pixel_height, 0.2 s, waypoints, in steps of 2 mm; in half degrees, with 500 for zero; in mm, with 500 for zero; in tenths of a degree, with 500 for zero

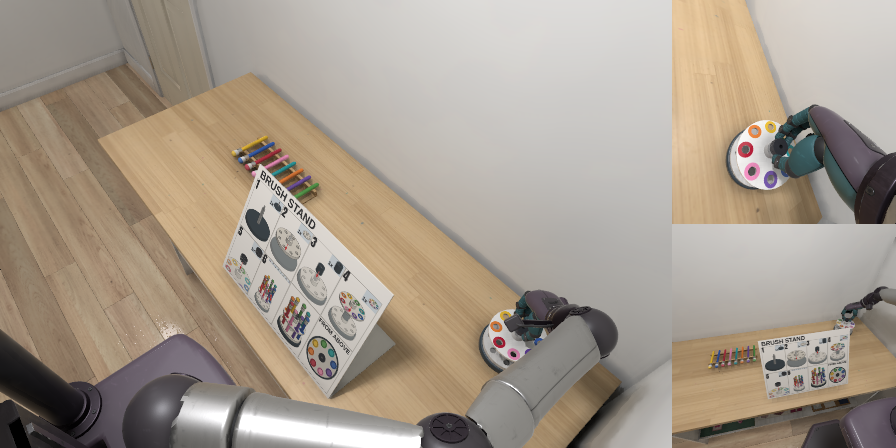R 386 889 432, -1 100 -1, 8 2 100, 19, tips 15 27 125, 24 62 126, 6 60 125, -10 40 62, -21 40 56. Base. Camera 1836, 0 79 62, 100 0 0

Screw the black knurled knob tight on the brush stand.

R522327473500599499486t503519495i498490497m500493497r500500496l500501496 B500500500
